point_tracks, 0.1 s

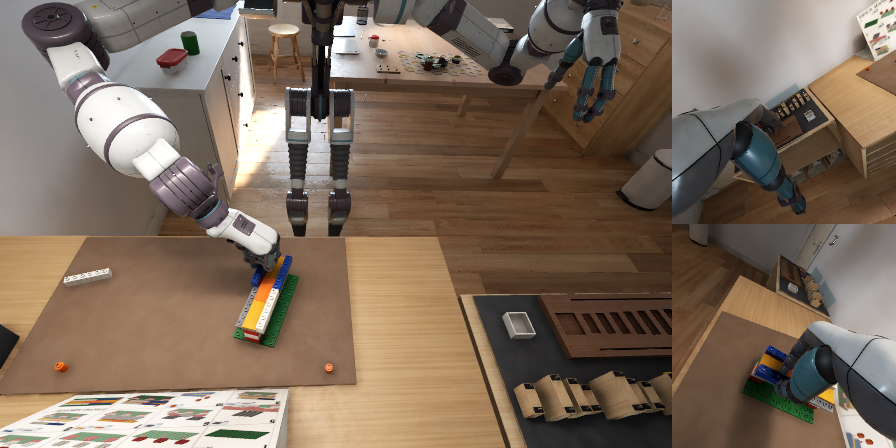R -174 92 758, -6 66 75, 96 24 -14, 2, tips 21 43 153, 24 74 155, 9 55 82. L 531 -292 755, -6 67 74, -6 -75 66, 119, tips 21 13 152, 30 -130 154, 6 -130 154. Base. Camera 748, 6 -67 -74
0: (253.6, 229.3, 0.669)
1: (255.7, 261.6, 0.760)
2: (264.3, 264.0, 0.757)
3: (0.021, 0.043, 0.153)
4: (0.024, 0.074, 0.155)
5: (0.009, 0.055, 0.082)
10: (599.3, 40.3, 0.666)
11: (549.9, 82.6, 0.801)
12: (581.7, 112.2, 0.709)
13: (0.021, 0.013, 0.152)
14: (0.030, -0.130, 0.154)
15: (0.006, -0.130, 0.154)
base: (0.000, 0.000, 0.000)

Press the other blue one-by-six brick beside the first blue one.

0: (254.0, 229.8, 0.669)
1: (256.3, 262.0, 0.760)
2: (264.4, 264.3, 0.758)
3: (0.022, 0.048, 0.152)
4: (0.025, 0.069, 0.154)
5: (0.009, 0.054, 0.082)
10: (599.2, 40.1, 0.665)
11: (549.8, 82.4, 0.801)
12: (581.6, 112.0, 0.709)
